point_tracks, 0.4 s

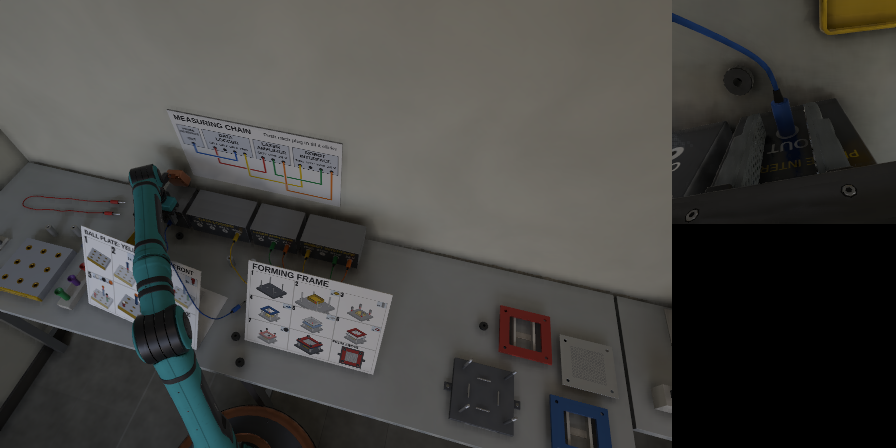R -613 -17 1463, -1 57 82, -97 -22 14, 34. Base. Camera 1268, 1 -57 -82
0: (156.5, 198.0, 1.364)
1: (174.8, 219.9, 1.459)
2: (161.4, 216.7, 1.467)
base: (0.000, 0.000, 0.000)

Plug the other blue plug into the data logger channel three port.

0: (165.4, 196.0, 1.279)
1: (185.2, 219.3, 1.374)
2: (168.8, 215.9, 1.381)
